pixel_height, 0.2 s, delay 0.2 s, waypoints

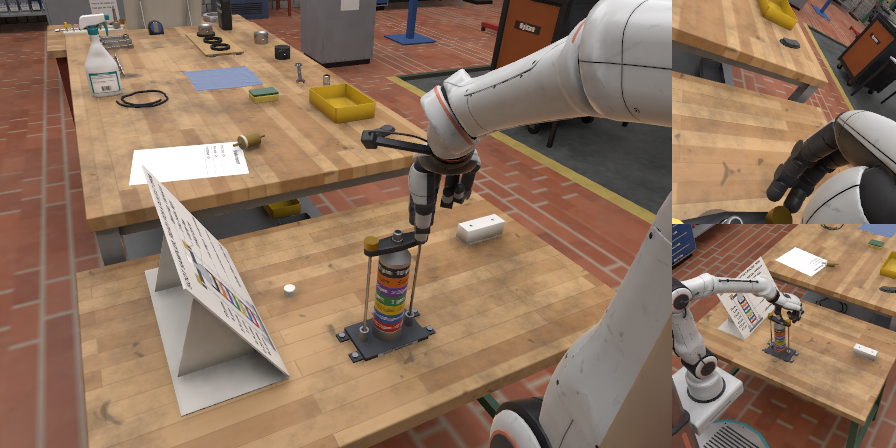R 164 474 729, 0 100 0, 18 0 98, 32, tips 21 40 177, 34 93 178, 9 93 178, -14 57 93, -30 56 84. Base. Camera 725, 2 55 84, 100 -3 0

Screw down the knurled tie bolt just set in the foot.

R421221257500484500500t500500500i500500499m500501500r500500500l501500501 B500500500
